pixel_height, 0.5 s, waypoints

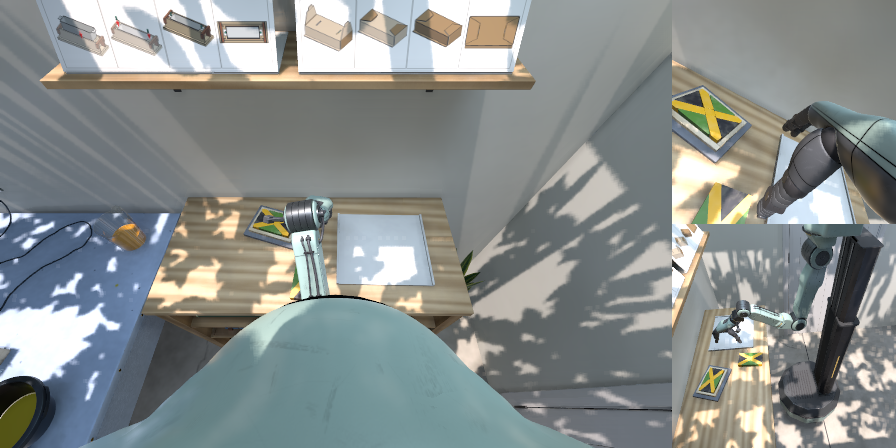R -68 710 470, -1 100 1, 21 0 98, 115, tips 19 -13 147, 31 124 150, 9 125 150, -13 49 79. Base. Head 0 56. Camera 891, 0 83 56, 100 0 0

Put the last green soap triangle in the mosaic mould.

R316225187499500500500t500500501i500501500m500500500r500500500 B500500500 E501500
